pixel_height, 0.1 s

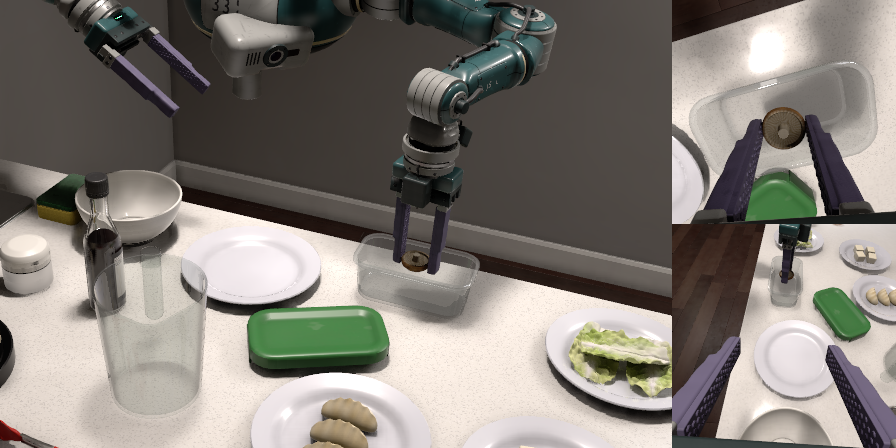R -175 444 1061, 77 57 -27, -33 0 -95, 80. L 143 611 948, 0 100 0, 87 0 -49, 39. Camera 673, 3 51 86, 100 -6 0

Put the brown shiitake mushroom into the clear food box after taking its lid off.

R184094228 L415265050500500500499
